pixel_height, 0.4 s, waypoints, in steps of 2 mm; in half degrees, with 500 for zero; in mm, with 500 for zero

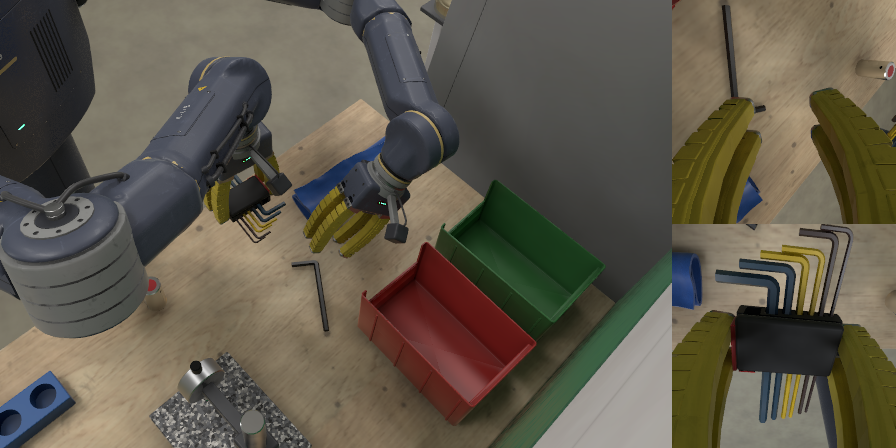R -97 856 574, 0 100 -1, -79 0 -61, 72. L 40 897 518, -53 80 -28, -78 -59 -22, 41. Camera 1929, 5 85 53, 100 -6 0

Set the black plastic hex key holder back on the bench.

R242196537500500500490 L323261497523513449499
